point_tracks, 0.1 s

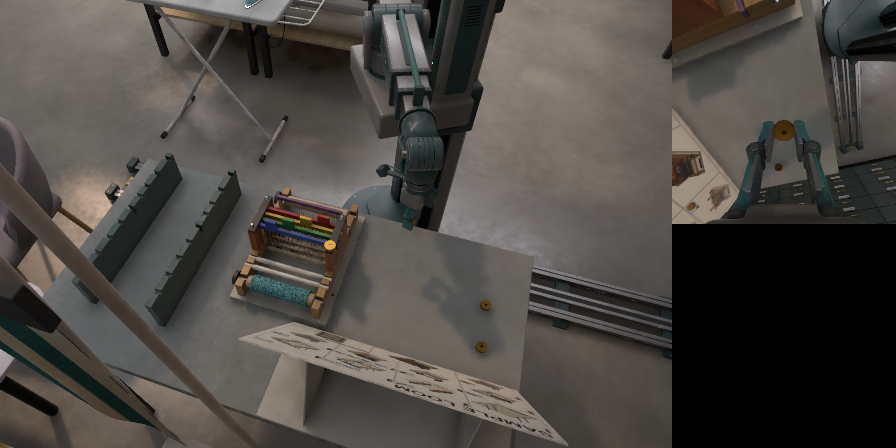R 186 -12 1180, 1 59 81, 55 -68 49, 25. Base. Camera 1109, -1 -59 -81
0: (416.6, 186.6, 1.083)
1: (406.3, 224.5, 1.169)
2: (414.9, 212.2, 1.191)
base: (0.000, 0.000, 0.000)

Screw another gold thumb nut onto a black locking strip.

0: (391.8, 177.1, 1.074)
1: (386.2, 212.9, 1.165)
2: (388.5, 206.8, 1.177)
